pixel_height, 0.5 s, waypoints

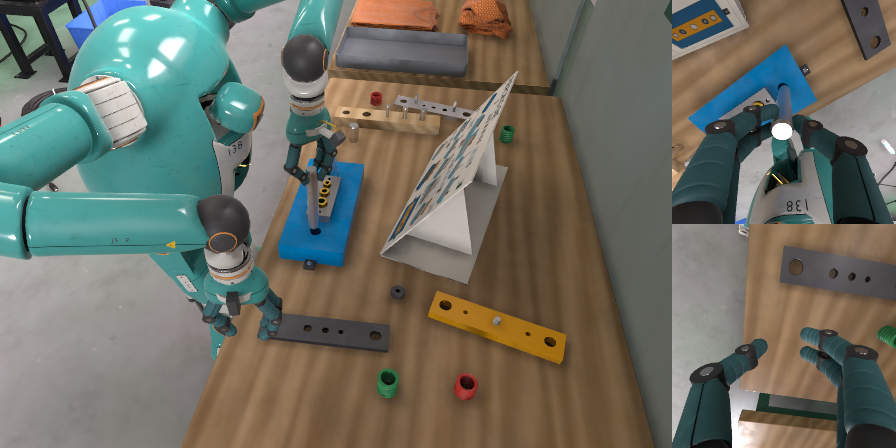R -147 649 413, 0 100 0, 100 0 6, 35, tips 0 -27 146, 12 25 147, -12 25 146. L -54 581 710, -1 100 0, -73 0 -68, 13, tips 0 16 145, 12 -13 147, -12 -14 147. Base. Camera 784, -1 71 70, 100 1 0

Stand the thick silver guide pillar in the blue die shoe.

R247327134500500500501t500500500i500500500m500500500 L311182181501500497487t500486494i500512495m500513495 B500500500
